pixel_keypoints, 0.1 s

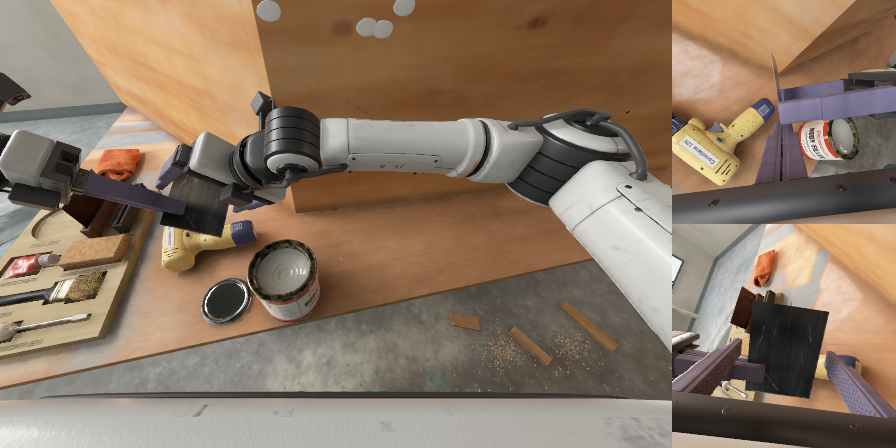R -243 -54 415, -76 14 64, 65 26 72, 118. L -277 -29 387, 65 26 71, 76 -13 -64, 0. Base. Head 0 51. Camera 1364, 0 -62 -78

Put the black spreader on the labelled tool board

R400429498324432498404473498 L237432499342472500338475500 B500500500
